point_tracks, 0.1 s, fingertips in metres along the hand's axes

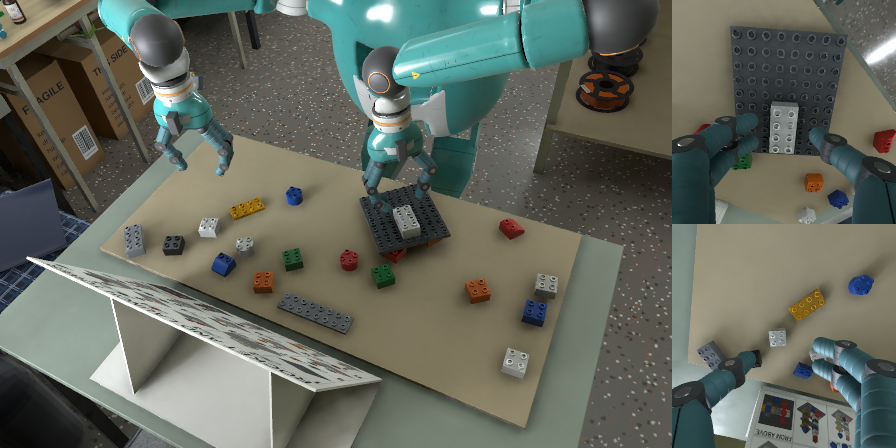R -233 -105 957, 8 66 75, 99 4 -14, 54, tips 0 -36 146, 12 35 146, -12 35 146. L 114 -48 959, 17 74 65, 97 -26 4, 48, tips 0 33 145, 12 -32 147, -12 -32 147. Base. Camera 784, -8 -66 -75
0: (179.9, 105.6, 0.867)
1: (179.8, 161.9, 0.962)
2: (220.5, 162.8, 0.952)
3 thumb: (0.000, -0.036, 0.146)
4 index: (0.012, 0.035, 0.146)
5 middle: (-0.012, 0.035, 0.146)
10: (393.8, 136.7, 0.881)
11: (419.8, 190.1, 0.960)
12: (382.1, 200.2, 0.958)
13 thumb: (0.000, 0.033, 0.145)
14 index: (0.012, -0.032, 0.147)
15 middle: (-0.012, -0.032, 0.147)
base: (0.000, 0.000, 0.000)

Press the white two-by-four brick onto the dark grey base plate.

0: (179.8, 105.9, 0.868)
1: (179.6, 162.1, 0.962)
2: (220.6, 163.1, 0.952)
10: (395.7, 142.9, 0.888)
11: (420.2, 196.3, 0.966)
12: (385.0, 205.4, 0.964)
13 thumb: (0.000, 0.032, 0.145)
14 index: (0.012, -0.031, 0.147)
15 middle: (-0.012, -0.031, 0.147)
